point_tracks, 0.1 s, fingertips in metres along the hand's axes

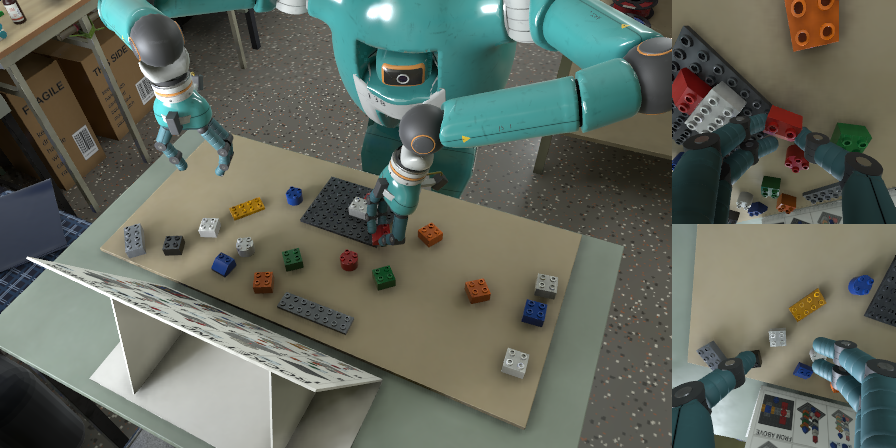R -233 -105 957, 8 66 75, 99 4 -14, 54, tips 0 -36 146, 12 35 146, -12 35 146. L 79 14 964, -20 63 75, 29 77 -57, 16, tips 0 16 145, 12 -20 147, -12 -13 146. Base. Camera 784, -8 -66 -75
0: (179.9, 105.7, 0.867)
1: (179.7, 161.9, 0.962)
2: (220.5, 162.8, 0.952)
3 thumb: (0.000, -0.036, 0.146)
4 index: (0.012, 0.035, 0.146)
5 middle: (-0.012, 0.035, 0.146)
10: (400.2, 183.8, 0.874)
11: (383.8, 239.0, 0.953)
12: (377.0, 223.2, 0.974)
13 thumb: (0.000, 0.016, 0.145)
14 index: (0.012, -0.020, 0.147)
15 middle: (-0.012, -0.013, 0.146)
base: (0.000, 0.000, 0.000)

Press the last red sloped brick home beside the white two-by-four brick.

0: (179.8, 105.7, 0.867)
1: (179.6, 161.9, 0.962)
2: (220.6, 162.9, 0.952)
10: (397.0, 180.3, 0.880)
11: (380.5, 233.8, 0.961)
12: (374.9, 225.0, 0.972)
13 thumb: (0.000, 0.013, 0.144)
14 index: (0.012, -0.016, 0.146)
15 middle: (-0.012, -0.012, 0.146)
